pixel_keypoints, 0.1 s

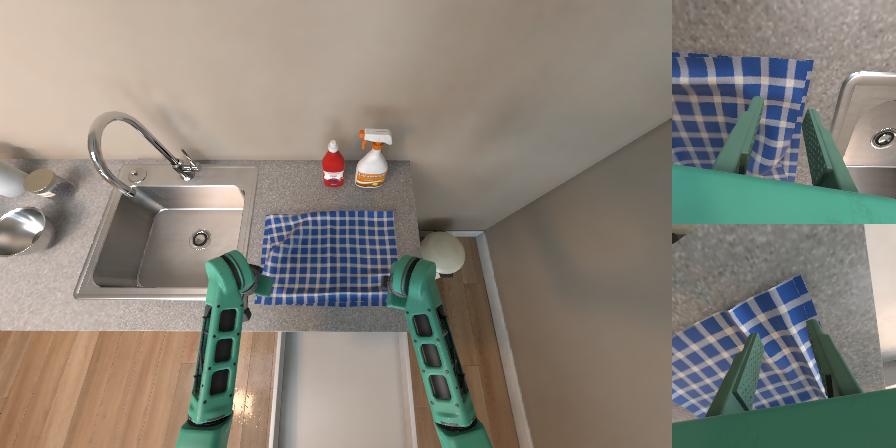R 163 198 734, 0 36 93, -19 91 -36, 48. L -221 192 736, 0 37 93, -97 -21 8, 43. Base. Head 0 69. Camera 973, 0 -36 -93

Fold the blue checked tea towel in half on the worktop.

R551589496548576500538618493 L413564515419570515433582510 B500500500
